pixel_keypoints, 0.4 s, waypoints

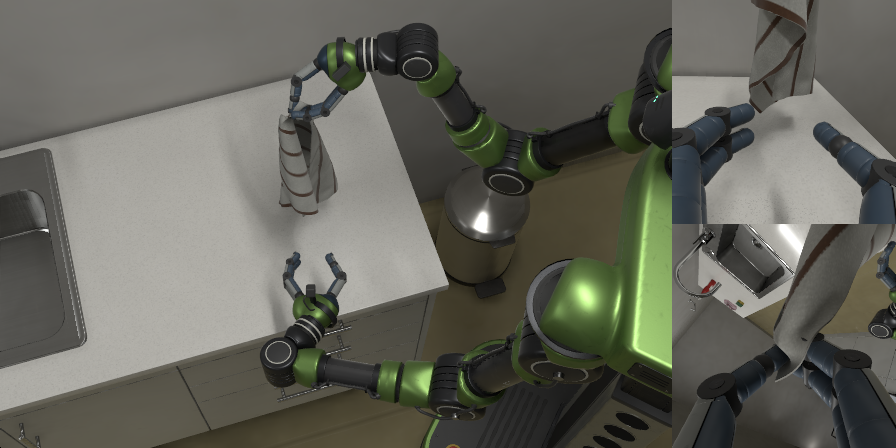R -68 -206 1698, -70 59 40, 71 65 27, 0, tips 0 -3 146, 12 6 147, -12 5 147. L -46 76 1945, -6 -81 58, 100 -6 2, 49, tips 0 34 145, 12 -33 147, -12 -33 147. Camera 1951, -1 -43 -90

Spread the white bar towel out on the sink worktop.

R508259500457320500465331500t500523486i500481490m500482491 L479631500494553500457556500t500500500i500500500
